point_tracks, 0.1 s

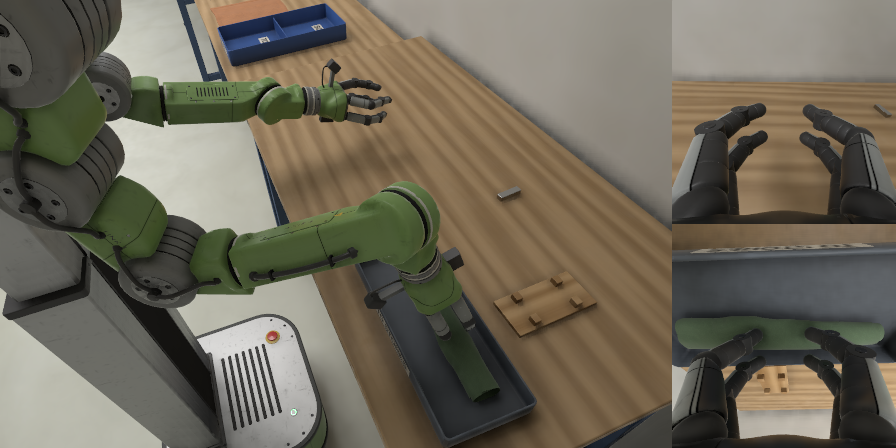R 170 133 668, 40 54 74, -32 -67 66, 46, tips 18 -31 147, 18 31 147, -18 31 147, -18 -31 146. L 97 -280 972, 93 -10 35, 32 68 -66, 40, tips 18 28 147, 18 -28 147, -18 -28 147, -18 28 146. Base. Camera 1498, -8 -68 -73
0: (424.4, 273.6, 0.579)
1: (453.9, 325.5, 0.646)
2: (433.2, 291.6, 0.690)
3: (0.018, -0.031, 0.147)
4: (0.018, 0.031, 0.147)
5: (-0.018, 0.031, 0.147)
6: (-0.018, -0.031, 0.146)
10: (328.0, 100.2, 0.931)
11: (382.5, 106.7, 0.952)
12: (372.3, 93.8, 0.992)
13: (0.018, 0.028, 0.147)
14: (0.018, -0.028, 0.147)
15: (-0.018, -0.028, 0.147)
16: (-0.018, 0.028, 0.146)
base: (0.000, 0.000, 0.000)

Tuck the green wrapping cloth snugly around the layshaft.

0: (429.2, 271.3, 0.579)
1: (458.1, 323.3, 0.646)
2: (437.2, 289.7, 0.690)
3: (0.018, -0.030, 0.147)
6: (-0.018, -0.031, 0.147)
10: (328.1, 100.2, 0.931)
11: (382.6, 106.8, 0.952)
12: (372.4, 93.8, 0.992)
15: (-0.018, -0.027, 0.147)
